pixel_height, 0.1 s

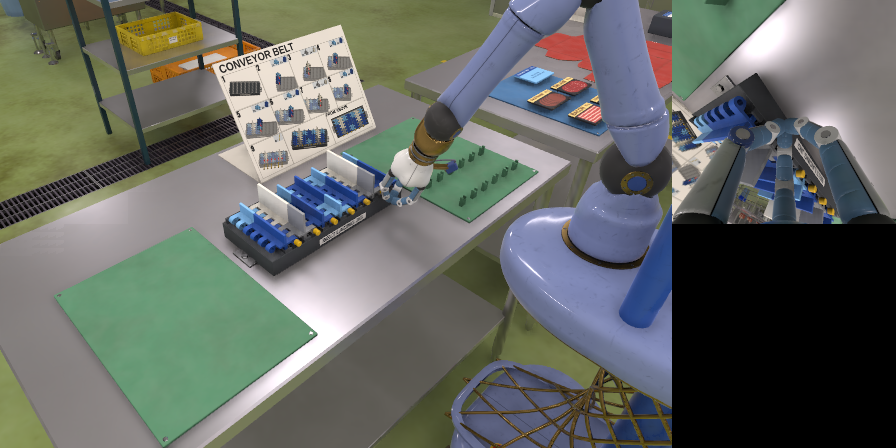R 127 679 951, -29 91 30, -31 21 -93, 0, tips 0 -5 146, 6 4 146, -5 4 147. Base. Camera 725, 0 62 78, 100 0 0

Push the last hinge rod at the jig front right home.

R390195046500500500528t500522486i474484477m527483476 B500500500
